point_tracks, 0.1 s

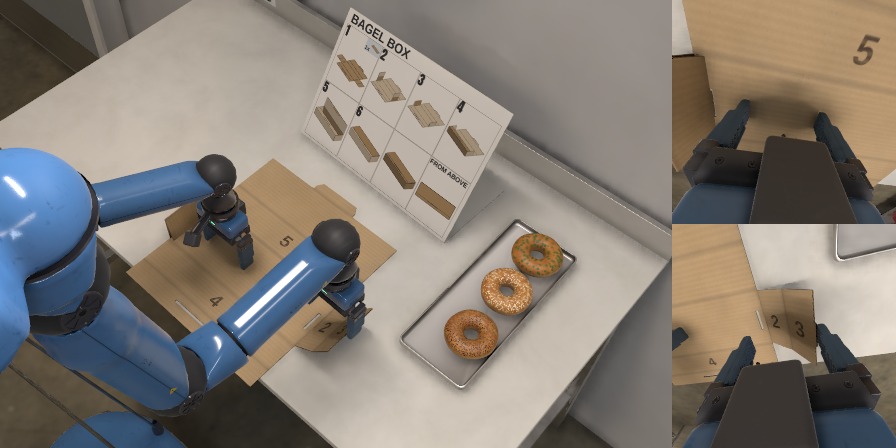R -5 156 1440, -2 57 82, 73 57 -38, 90. L -214 45 1624, 0 59 81, 74 55 -40, 94. Base. Camera 1356, 0 -59 -81
0: (333.7, 276.5, 1.342)
1: (310.1, 292.7, 1.461)
2: (355.3, 330.9, 1.420)
10: (220.7, 209.6, 1.527)
11: (247.2, 262.1, 1.602)
12: (208.0, 230.1, 1.647)
base: (0.000, 0.000, 0.000)

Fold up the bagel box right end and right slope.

0: (334.3, 276.6, 1.344)
1: (310.1, 292.2, 1.463)
2: (354.7, 330.3, 1.424)
10: (220.5, 211.7, 1.533)
11: (246.8, 264.1, 1.608)
12: (207.8, 232.2, 1.653)
